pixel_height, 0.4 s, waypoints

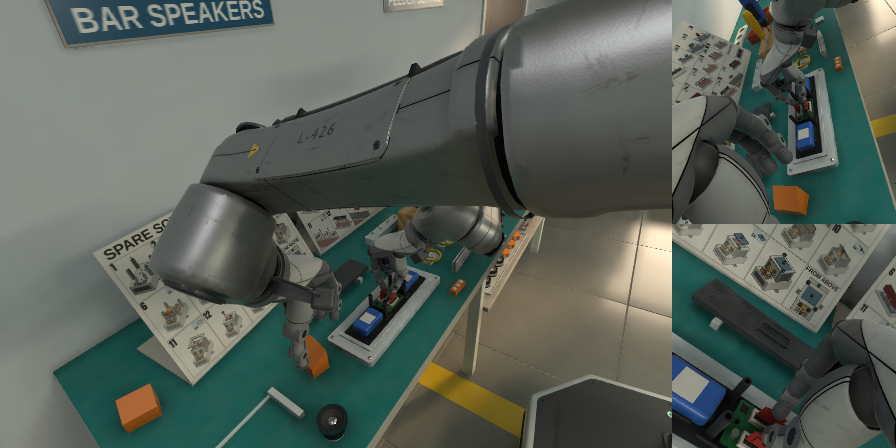R 57 496 596, -3 100 2, -77 -4 63, 0, tips 17 38 134, 17 62 135, 7 47 80, -11 43 72. L -63 346 333, 0 100 0, -30 0 -95, 66, tips 12 -10 134, 26 -92 135, 7 -92 135, -11 -44 71. Base. Camera 565, -5 49 87, 99 11 0

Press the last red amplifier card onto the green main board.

R387284069500500500504t499497500i499502501m500500501r500500500 L315332218500500500501t500500500i500500500m500500500r500500500 B500500500
